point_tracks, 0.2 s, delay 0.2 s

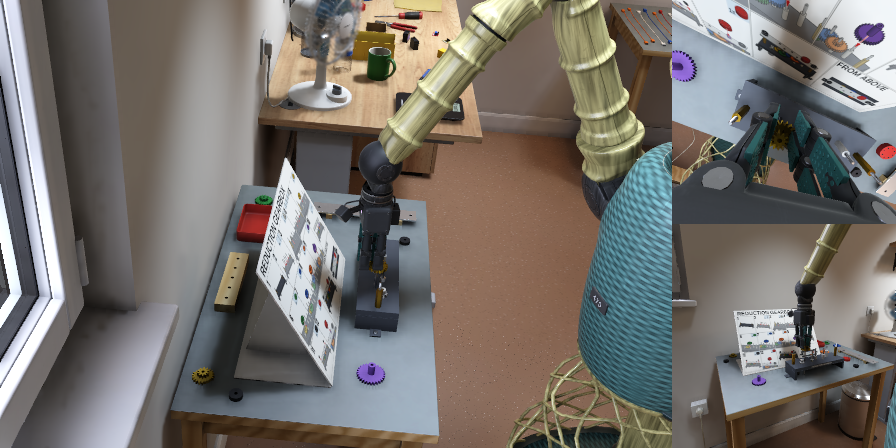R 73 71 1689, -6 83 55, -8 -56 83, 22. Camera 1123, 7 -83 -55
0: (374.4, 209.2, 1.623)
1: (370.4, 262.7, 1.672)
2: (368.1, 250.9, 1.707)

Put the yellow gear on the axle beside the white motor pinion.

0: (374.1, 210.2, 1.627)
1: (368.9, 262.8, 1.678)
2: (369.2, 252.6, 1.709)
